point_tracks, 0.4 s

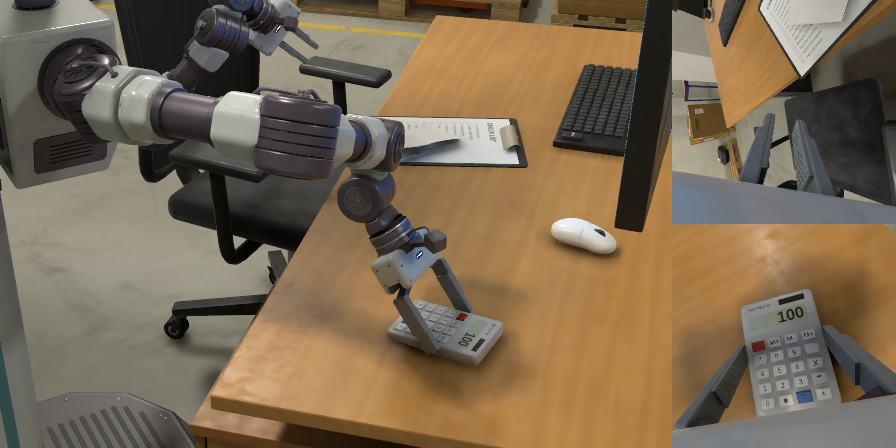R 162 147 1546, 52 84 13, -51 43 -75, 99. L -50 -344 2147, 65 41 64, -59 81 9, 24. Camera 913, 0 -87 -50
0: (403.7, 254.7, 1.530)
1: (463.0, 304.2, 1.590)
2: (427.5, 344.9, 1.501)
10: (269.3, 22.0, 2.070)
11: (304.0, 62.2, 2.149)
12: (316.7, 44.4, 2.145)

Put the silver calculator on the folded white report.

0: (402.9, 239.0, 1.527)
1: (460.0, 289.6, 1.586)
2: (430.9, 326.5, 1.503)
10: (269.3, 22.0, 2.070)
11: (304.1, 62.1, 2.149)
12: (316.8, 44.3, 2.145)
